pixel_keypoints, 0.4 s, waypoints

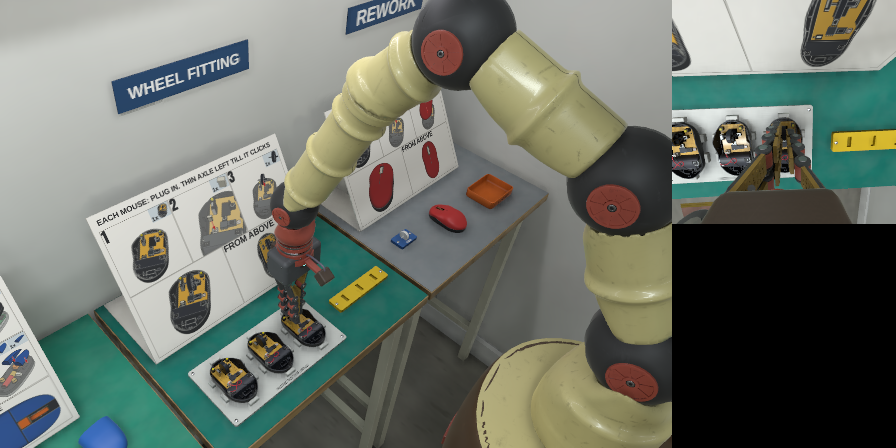R -84 169 1108, -6 73 68, 69 -47 55, 6. Base. Camera 910, 8 -75 -66

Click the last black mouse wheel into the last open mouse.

R458565500450634496465617504 B500500500
